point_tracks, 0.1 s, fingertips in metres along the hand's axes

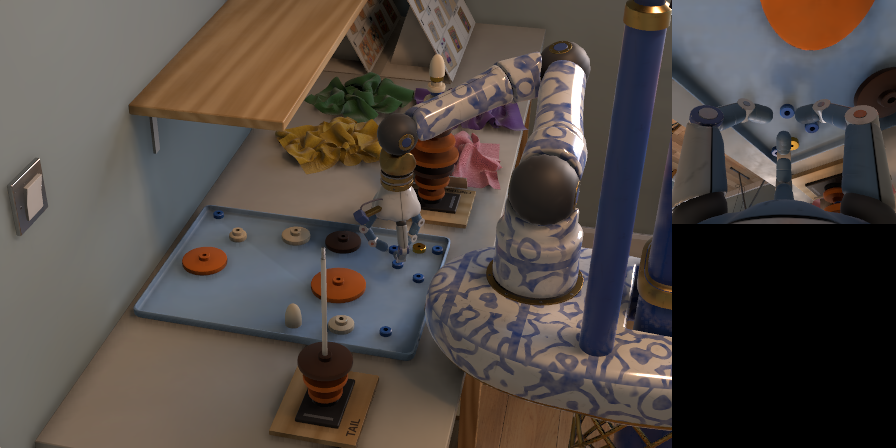R 112 53 2041, 1 85 53, -20 -52 83, 28, tips 0 -22 132, 19 11 133, -19 11 132. Base. Camera 1184, -1 -84 -54
0: (395.3, 196.7, 1.978)
1: (397.1, 258.0, 2.021)
2: (390.9, 244.4, 2.061)
3 thumb: (0.000, -0.022, 0.132)
4 index: (0.019, 0.011, 0.133)
5 middle: (-0.019, 0.011, 0.132)
base: (0.000, 0.000, 0.000)

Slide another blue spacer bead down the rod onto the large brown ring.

0: (398.3, 202.7, 1.995)
1: (400.0, 263.1, 2.039)
2: (393.8, 249.4, 2.079)
4 index: (0.019, 0.011, 0.132)
